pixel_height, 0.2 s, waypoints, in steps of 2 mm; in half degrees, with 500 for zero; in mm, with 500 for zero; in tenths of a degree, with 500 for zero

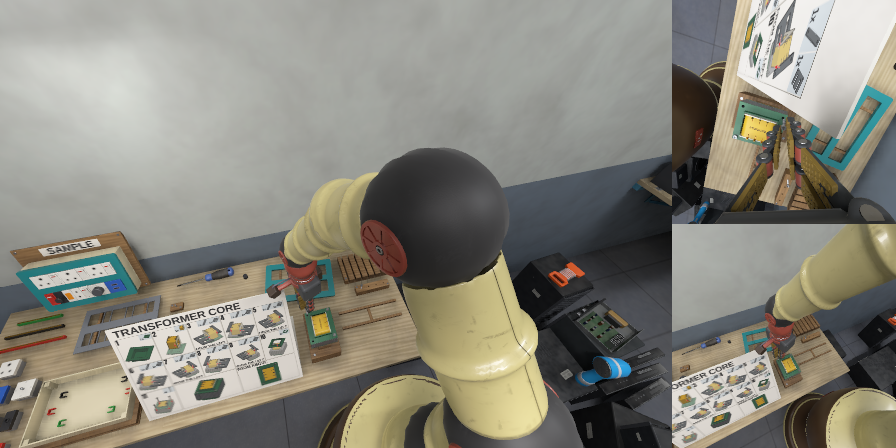R -79 769 357, 0 100 0, -58 0 82, 8. Base. Camera 1684, 0 75 66, 100 0 0

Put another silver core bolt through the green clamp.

R307305456500500500498 B500500500
